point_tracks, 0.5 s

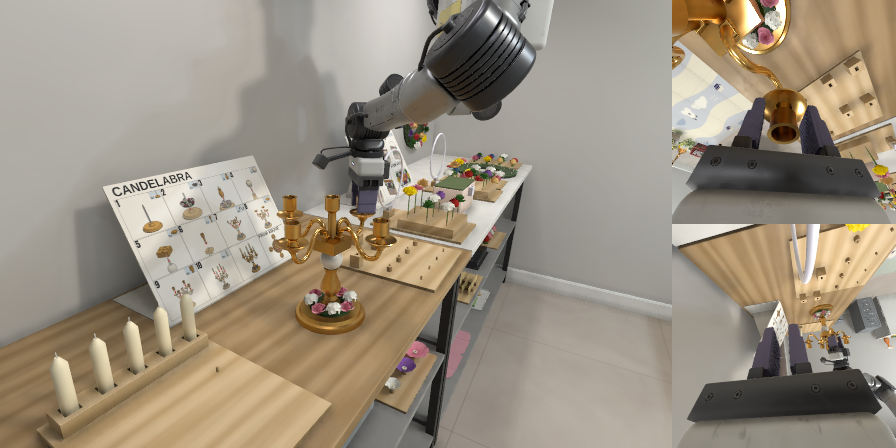R 134 -290 1303, -31 93 -18, 85 19 -48, 15. L 59 -44 862, -4 94 34, -17 -34 93, 45. Base. Camera 473, 2 -94 -34
0: (386.8, 101.3, 1.325)
1: (371.3, 133.3, 1.312)
2: (380.9, 134.2, 1.295)
10: (366.0, 146.5, 0.822)
11: (358.9, 198.4, 0.892)
12: (366.0, 207.1, 0.832)
base: (0.000, 0.000, 0.000)

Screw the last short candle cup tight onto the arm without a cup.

0: (386.9, 101.4, 1.325)
1: (371.4, 133.3, 1.312)
2: (381.0, 134.3, 1.295)
10: (366.7, 146.5, 0.821)
11: (351.5, 199.4, 0.882)
12: (374.6, 206.2, 0.840)
